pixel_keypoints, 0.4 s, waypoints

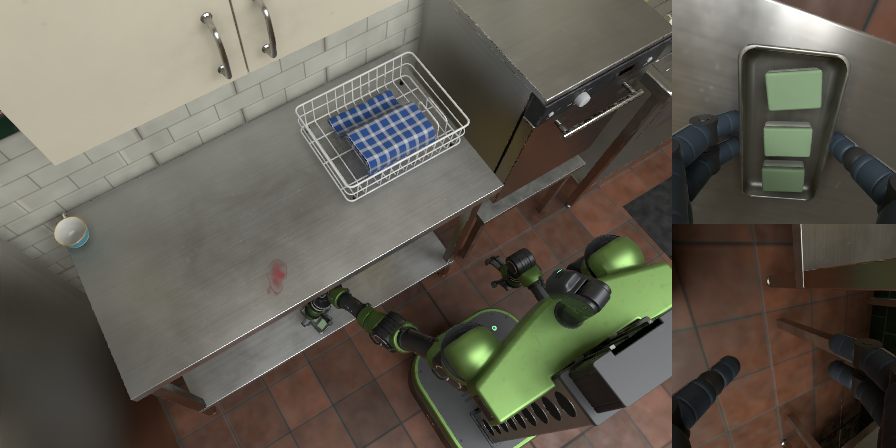R 600 182 2069, -23 -4 97, -45 -88 -14, 70, tips 0 -44 145, 12 43 147, -12 43 147. L -79 367 2185, -1 37 93, -74 62 -26, 65, tips 0 42 145, 12 -39 146, -12 -40 146. Camera 2360, -3 -41 -91

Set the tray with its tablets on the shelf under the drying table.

R674576500663587500651553500t500500500i500500500m500500500 L479625500470647499488623501t500503500i500496500m500496500
